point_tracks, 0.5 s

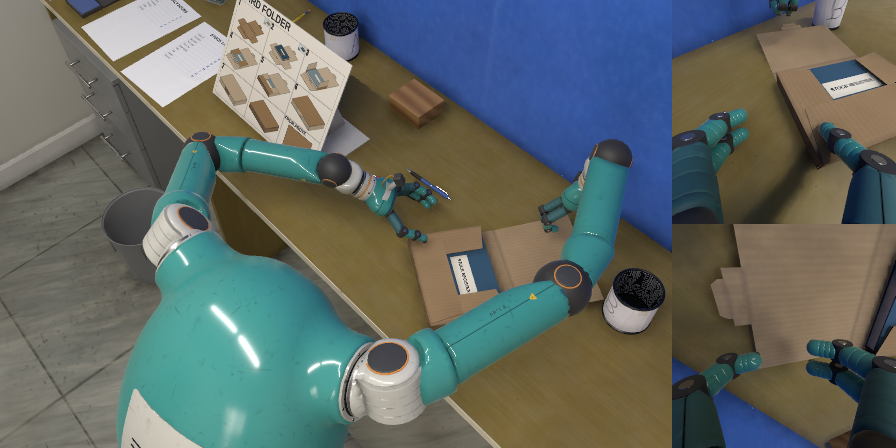R 485 3 1505, -9 53 85, -98 8 -15, 44, tips 0 -31 130, 12 30 131, -12 30 131. L 195 -11 1564, 85 43 31, -22 81 -54, 79, tips 0 48 146, 12 -48 147, -12 -48 147. Base. Camera 1302, -7 -60 -80
0: (586.0, 192.4, 1.403)
1: (578.0, 223.1, 1.510)
2: (549.9, 225.5, 1.500)
3: (0.000, -0.031, 0.130)
4: (0.012, 0.030, 0.131)
5: (-0.012, 0.030, 0.131)
10: (378.3, 193.7, 1.527)
11: (420.0, 236.6, 1.537)
12: (426.8, 200.1, 1.590)
13: (0.000, 0.048, 0.146)
14: (0.012, -0.048, 0.147)
15: (-0.012, -0.048, 0.147)
base: (0.000, 0.000, 0.000)

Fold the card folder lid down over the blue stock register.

0: (588.9, 207.7, 1.447)
1: (580.8, 235.9, 1.554)
2: (553.6, 238.4, 1.544)
10: (378.7, 194.9, 1.530)
11: (420.2, 237.3, 1.543)
12: (426.7, 201.3, 1.594)
13: (0.000, 0.047, 0.146)
14: (0.012, -0.049, 0.147)
base: (0.000, 0.000, 0.001)
